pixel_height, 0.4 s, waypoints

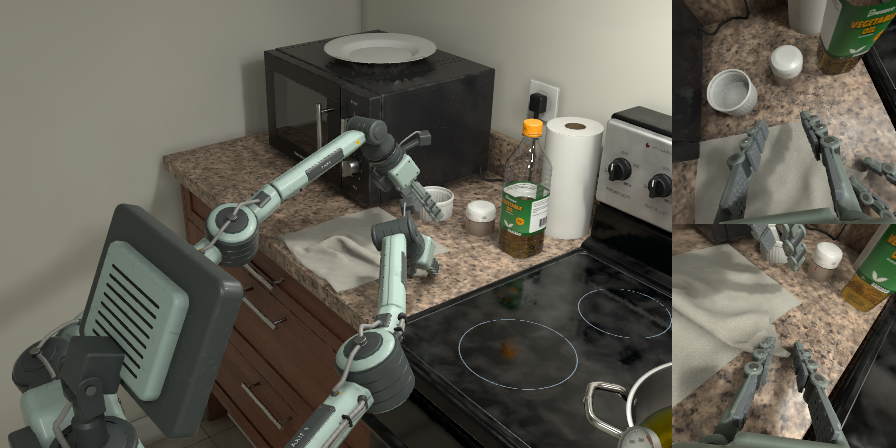R 153 785 1325, 27 67 69, 93 0 -37, 27. L 171 731 1470, 50 81 30, 54 -2 -84, 50. Camera 804, -1 46 89, 100 2 0

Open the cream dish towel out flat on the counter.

R421271008500500500501 L424207072
